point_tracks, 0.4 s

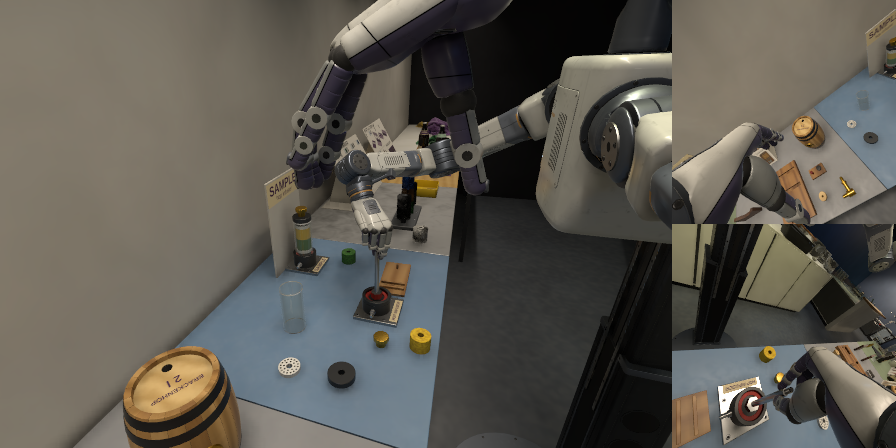R 105 72 865, 3 91 40, 43 35 -83, 0, tips 14 35 124, 16 57 125, 6 44 65, -10 42 58, -22 41 52. L 42 -39 262, 3 91 42, 94 11 -32, 96, tips 15 12 123, 21 -106 124, 4 -106 125, -13 -107 122, -28 -104 102. Base. Camera 608, -4 -91 -42
0: (378.3, 206.9, 0.816)
1: (375.1, 250.1, 0.873)
2: (379.4, 253.5, 0.856)
3: (0.014, 0.035, 0.124)
4: (0.016, 0.057, 0.125)
5: (0.006, 0.044, 0.065)
6: (-0.010, 0.042, 0.058)
7: (-0.022, 0.041, 0.052)
10: (398.0, -19.8, 0.211)
11: (473.6, 176.8, 0.243)
12: (320.1, 166.7, 0.280)
13: (0.015, 0.012, 0.123)
14: (0.021, -0.106, 0.124)
15: (0.004, -0.106, 0.125)
16: (-0.013, -0.107, 0.122)
17: (-0.028, -0.104, 0.102)
base: (0.000, 0.000, 0.000)

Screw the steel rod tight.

0: (378.4, 207.4, 0.817)
1: (377.6, 250.5, 0.874)
2: (377.1, 254.3, 0.856)
3: (0.016, 0.040, 0.123)
4: (0.017, 0.052, 0.123)
5: (0.006, 0.044, 0.064)
6: (-0.011, 0.042, 0.058)
7: (-0.021, 0.040, 0.053)
10: (396.7, -19.2, 0.211)
11: (472.5, 177.1, 0.243)
12: (319.3, 167.1, 0.280)
